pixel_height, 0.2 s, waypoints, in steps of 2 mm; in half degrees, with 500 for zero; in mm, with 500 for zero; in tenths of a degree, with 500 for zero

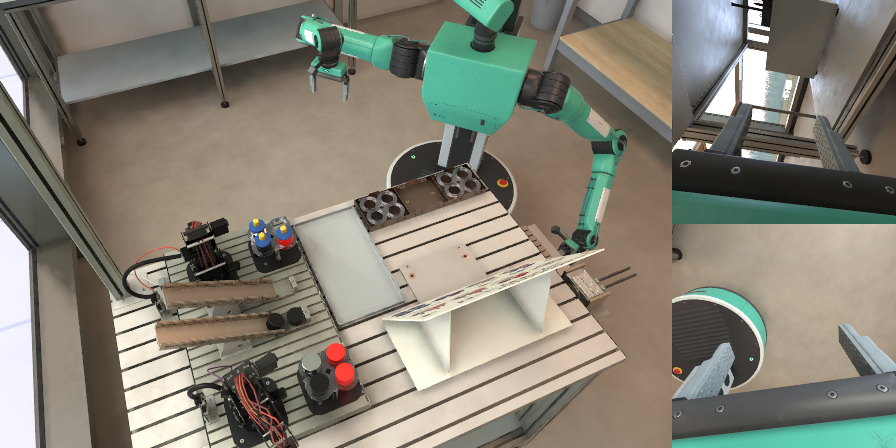R -38 1097 1456, 0 100 1, -91 -1 41, 110. L 732 1515 997, -81 0 -58, -1 100 0, 64. Base. Camera 1926, -1 78 62, 100 1 0

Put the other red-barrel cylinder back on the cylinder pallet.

R329092414499500500500 L546266206 B524550462
